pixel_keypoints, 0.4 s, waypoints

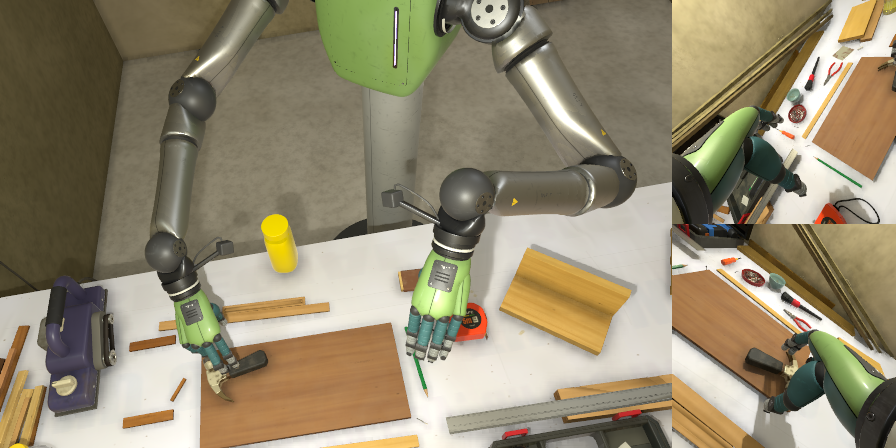R -217 235 1002, 23 58 78, 29 72 -63, 85, tips 15 -3 124, 24 97 126, 6 97 126, -10 40 66, -21 39 59. L 141 148 805, 7 57 82, 37 -78 51, 96, tips 15 12 123, 21 -106 124, 4 -106 125, -13 -107 122, -28 -104 102. Camera 1019, -7 -57 -82

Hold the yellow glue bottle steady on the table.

R337584542383575530388648530t500491499i500509499m500509500r500500500l500500499 L593583500
